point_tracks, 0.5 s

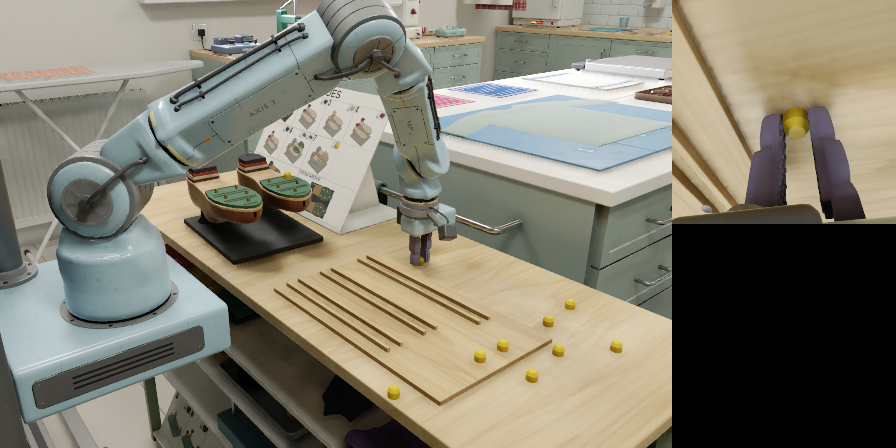R 150 62 1142, 1 93 37, 80 -23 56, 15. Base. Camera 1258, -1 -93 -37
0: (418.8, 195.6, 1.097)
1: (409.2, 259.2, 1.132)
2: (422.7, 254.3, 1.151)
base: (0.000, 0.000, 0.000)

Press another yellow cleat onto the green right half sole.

0: (416.8, 179.5, 1.088)
1: (410.1, 243.2, 1.127)
2: (418.1, 240.4, 1.138)
